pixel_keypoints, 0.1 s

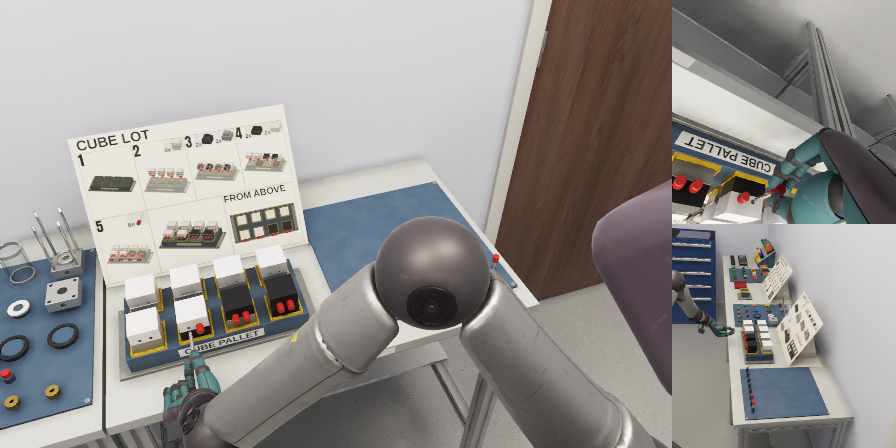R -225 221 861, -34 -59 73, -23 81 54, 2, tips 14 37 124, 24 53 125, 7 55 125, -10 43 56, -22 42 51. Base. Camera 1602, -2 -76 -65

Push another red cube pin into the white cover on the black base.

R371792508358692509358703505t502513496i498493498m499493497r500500500l500500500
